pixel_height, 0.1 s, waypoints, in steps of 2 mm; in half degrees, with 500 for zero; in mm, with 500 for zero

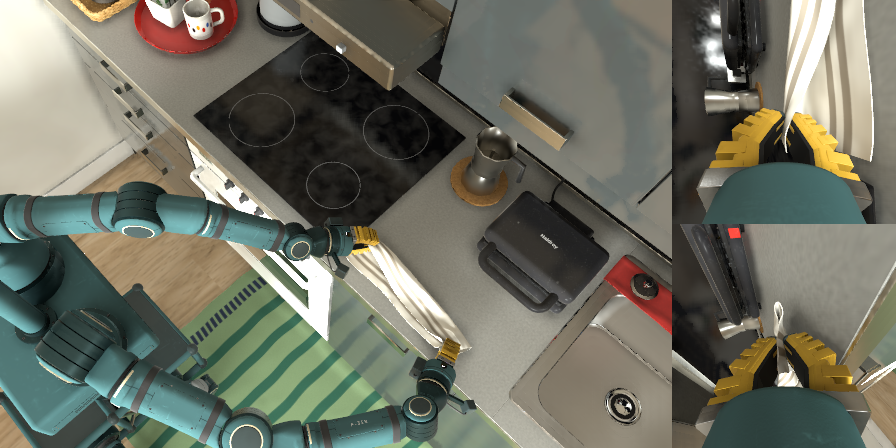R 294 1291 340, 44 39 81, -19 92 -34, 1. L 126 1282 599, 91 37 20, -37 93 -8, 0. Camera 2226, 3 89 45, 100 -3 0

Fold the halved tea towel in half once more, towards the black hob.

R448349468500501500502 L367242471500499500499
